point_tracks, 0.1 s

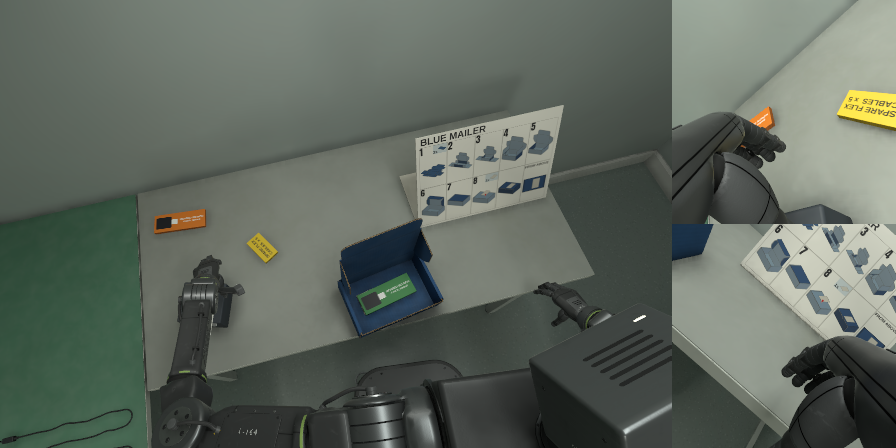R 552 218 1048, -8 35 93, -33 -89 30, 76, tips 13 -5 105, 18 84 105, 4 84 105, -10 84 102, -23 83 88. L -306 145 1062, 3 40 92, 32 86 -39, 80, tips 13 7 104, 18 -86 105, 3 -86 106, -10 -86 102, -23 -85 87. Base. Camera 1947, -3 -40 -92
0: (575.0, 298.3, 0.936)
1: (554.8, 324.0, 1.033)
2: (536.8, 288.8, 1.063)
3: (0.013, -0.005, 0.105)
4: (0.018, 0.084, 0.105)
5: (0.004, 0.084, 0.105)
6: (-0.010, 0.084, 0.102)
7: (-0.023, 0.083, 0.088)
10: (205.0, 263.7, 0.952)
11: (223.9, 295.0, 1.043)
12: (216.0, 260.5, 1.082)
13: (0.013, 0.007, 0.104)
14: (0.018, -0.086, 0.105)
15: (0.003, -0.086, 0.106)
16: (-0.010, -0.086, 0.102)
17: (-0.023, -0.085, 0.087)
base: (0.000, 0.000, 0.000)

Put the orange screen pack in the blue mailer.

0: (574.9, 298.2, 0.936)
1: (554.7, 323.8, 1.034)
2: (536.7, 288.7, 1.063)
5: (0.003, 0.084, 0.106)
6: (-0.010, 0.083, 0.102)
7: (-0.023, 0.083, 0.089)
10: (205.0, 263.6, 0.953)
11: (223.9, 294.9, 1.044)
12: (216.0, 260.4, 1.082)
15: (0.003, -0.087, 0.106)
base: (0.027, 0.049, -0.033)
